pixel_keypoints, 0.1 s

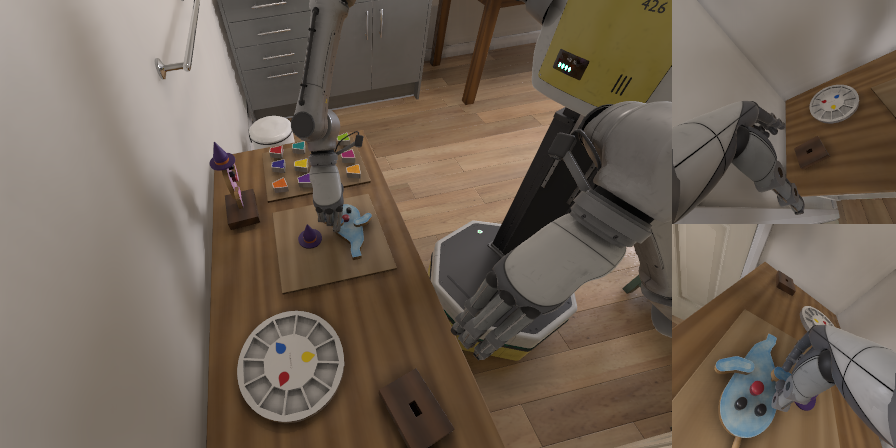R -1 -4 840, 6 64 77, 4 77 -64, 6, tips 17 36 123, 18 68 124, 7 49 68, -11 46 60. L 208 105 430, 7 63 77, 85 -44 29, 104, tips 9 10 133, 25 -112 135, 6 -113 135, -11 -113 131. Camera 689, -7 -63 -77

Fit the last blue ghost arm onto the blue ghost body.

R495445504498492501499501507t500508497i501493497m500500500r500500500 L699542500
